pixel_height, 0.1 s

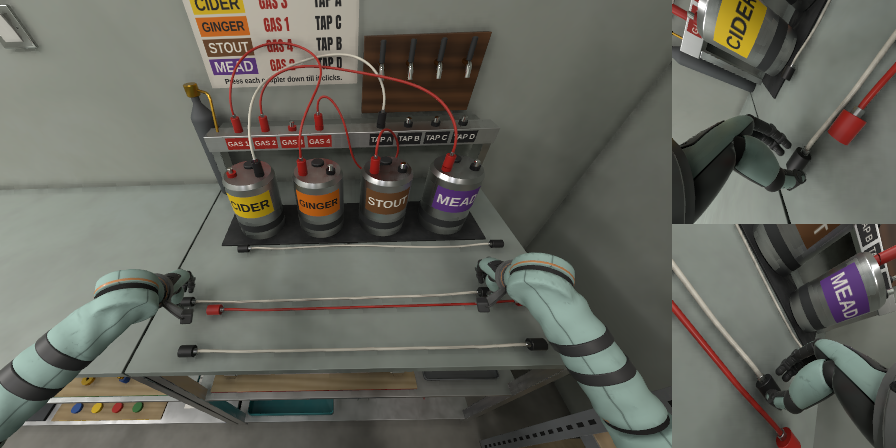R 332 510 308, 26 97 1, -2 0 100, 22, tips 13 23 104, 18 57 105, 4 58 105. L -365 510 290, -26 97 0, 2 0 -100, 33, tips 13 -17 105, 18 -62 106, 3 -62 105. Base. Head 0 32. Camera 540, -2 70 72, 100 3 0

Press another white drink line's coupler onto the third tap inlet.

R484287021500500500503t500497500i500500500m500499500 L185300019500500500501t500500500m500500500 B500500500 E500500
